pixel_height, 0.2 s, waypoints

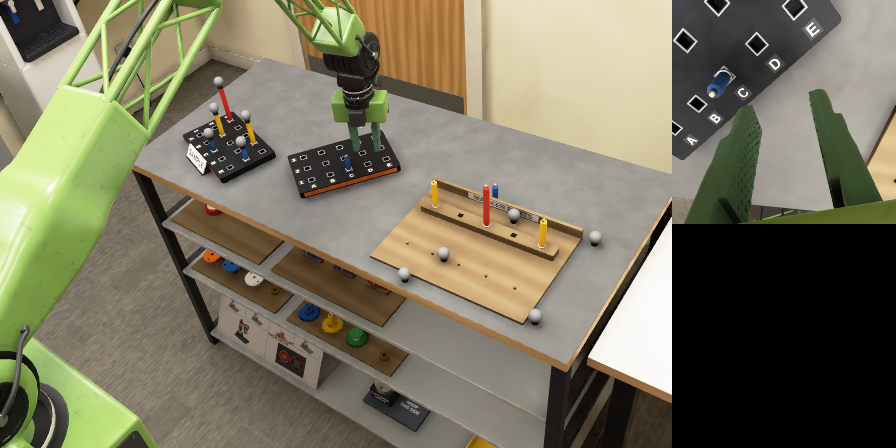R -73 942 1239, 1 100 0, 97 -1 -23, 36. Base. Camera 1034, -10 68 73, 99 15 0

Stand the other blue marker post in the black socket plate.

R432156100500525501500 B500500500
